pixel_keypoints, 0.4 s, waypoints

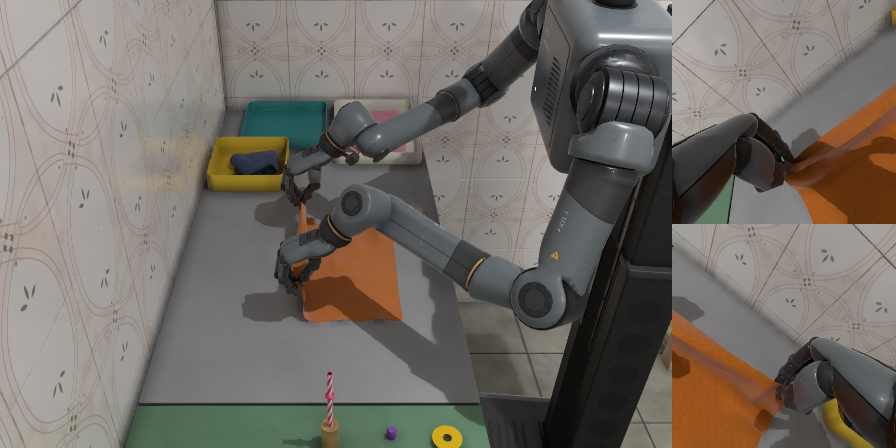R -79 -57 1502, -8 81 57, -100 -5 -6, 0, tips 17 44 121, 24 58 125, 6 57 123, -13 52 121. L -74 110 1275, -9 81 58, 100 6 6, 0, tips 17 -43 121, 24 -56 124, 6 -54 124, -13 -50 121. Base. Camera 1734, 0 -82 -58

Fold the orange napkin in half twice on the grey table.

R460403507463471507454470507t503522489i499483493m500495497r500500500 L457517506459591506449591506t504479490i499516493m500507497r500500500
